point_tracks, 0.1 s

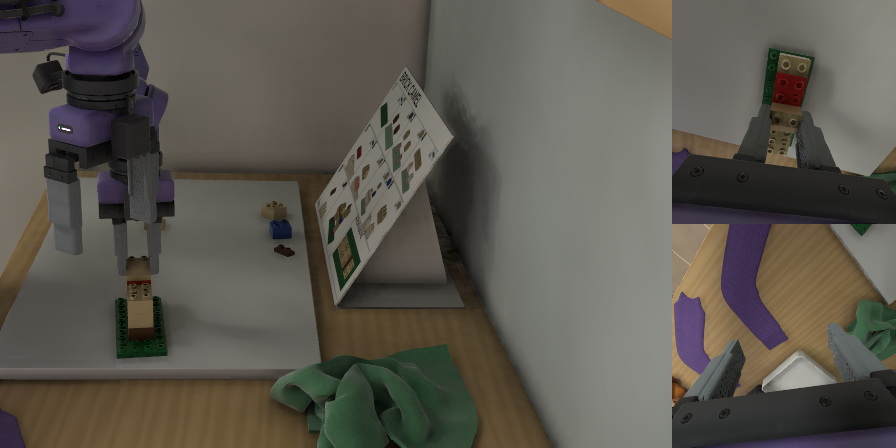R -225 0 1012, -4 93 36, 53 -29 80, 94. L -262 51 1361, -5 93 37, 98 -4 21, 31. Base. Camera 662, 5 -93 -37
0: (100.9, 104.0, 0.968)
1: (63.5, 240.3, 0.967)
2: (145.2, 206.6, 1.058)
10: (134.7, 176.1, 1.317)
11: (156.5, 261.0, 1.367)
12: (117.6, 262.6, 1.356)
base: (0.000, 0.000, 0.000)

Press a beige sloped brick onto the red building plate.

0: (102.3, 104.7, 0.968)
1: (64.7, 241.0, 0.967)
2: (146.3, 207.2, 1.058)
10: (135.1, 183.4, 1.319)
11: (153.0, 268.1, 1.368)
12: (121.9, 269.4, 1.360)
